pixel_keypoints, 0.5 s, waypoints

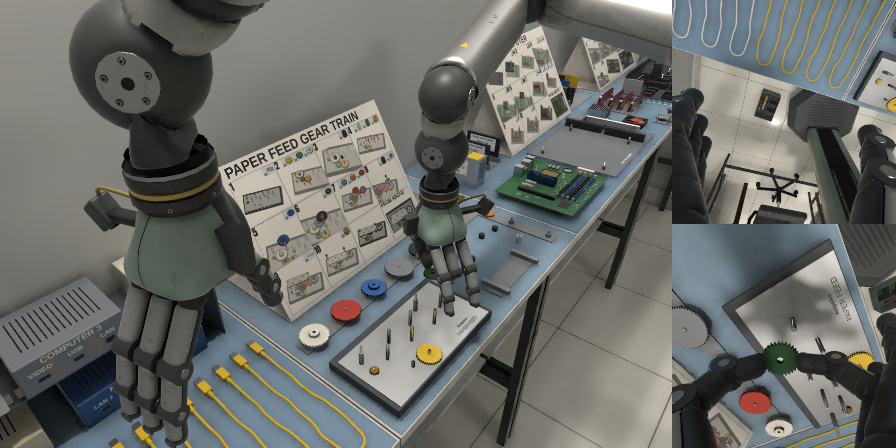R 167 86 826, 7 84 55, 37 49 -79, 22, tips 0 -23 130, 23 82 143, 0 17 130, -23 83 143. L -99 103 410, 5 83 55, 49 -50 71, 126, tips 0 76 145, 23 -74 147, 0 -74 147, -23 -74 147. Base. Camera 1426, -5 -83 -55

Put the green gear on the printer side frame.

R586574367579657373588675384t500504498i500501500m500495498r500500500 L351505498 B500500500
